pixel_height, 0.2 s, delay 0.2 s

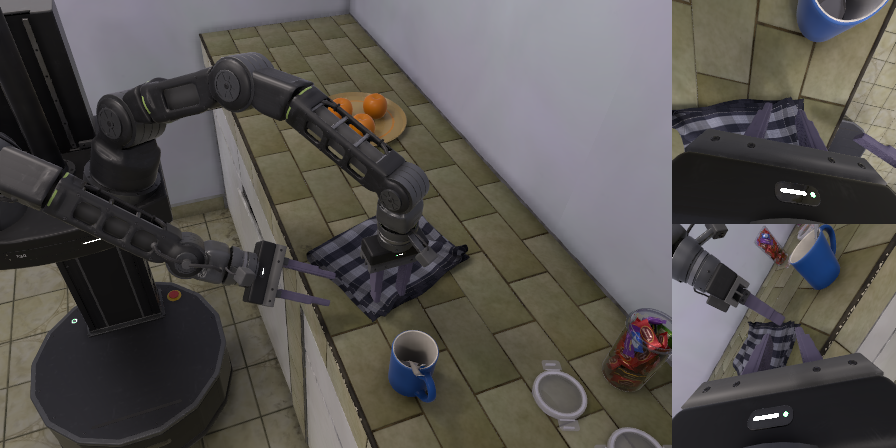R -4 791 641, 91 41 7, -19 56 -81, 40. L 119 818 659, 0 100 0, -94 0 -34, 42. Camera 879, 2 70 72, 100 -2 0

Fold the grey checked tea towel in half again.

R301282107 L383291056500532499493
